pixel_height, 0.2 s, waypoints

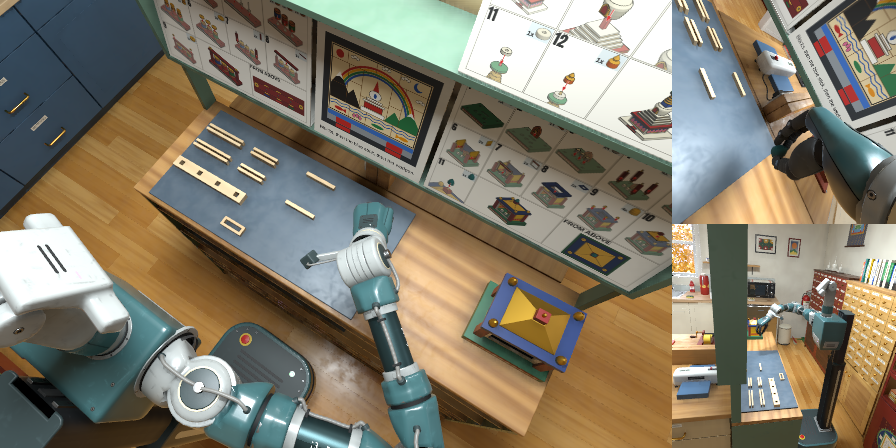R 35 840 336, 20 97 12, -2 -12 99, 14, tips 15 29 125, 24 58 126, 6 59 125, -10 42 56, -22 42 52. Base. Camera 1027, -4 92 39, 100 5 0

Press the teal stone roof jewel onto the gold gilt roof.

R426256211500516500486t501509498i499495498m500497498r501499501l500499501 B500500500
